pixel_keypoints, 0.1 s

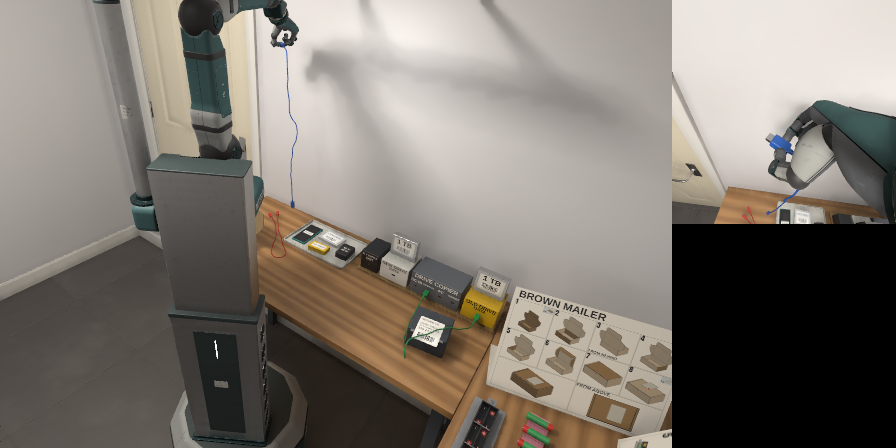R -193 -622 1456, -36 52 77, 78 -29 56, 5, tips 19 33 107, 18 61 107, 6 46 63. Base. Camera 1005, 6 -84 -54

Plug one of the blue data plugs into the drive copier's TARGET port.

R454191501443237503447237499t500504499i500496498m500500500 B500500500
